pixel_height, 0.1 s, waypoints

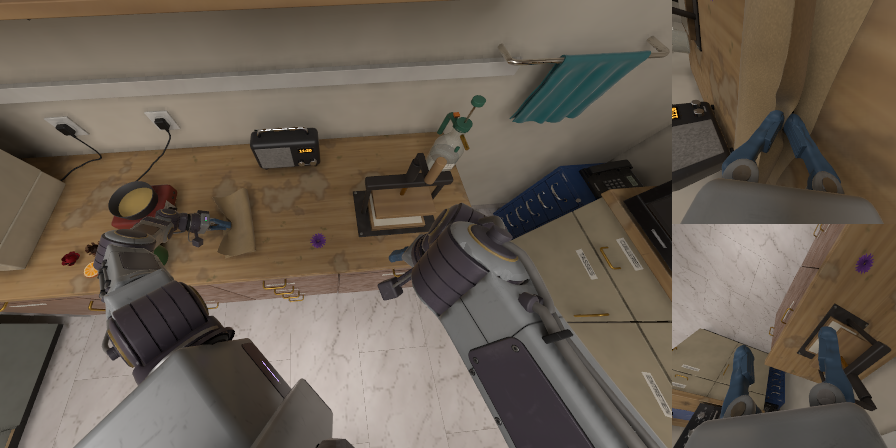R 145 415 89, 0 100 0, -74 0 67, 72. L -408 765 334, 74 65 17, -63 76 -15, 2. Base. Camera 784, 0 91 41, 100 0 0

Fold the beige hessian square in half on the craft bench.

R413270370 L226225019500500501498 B500500500
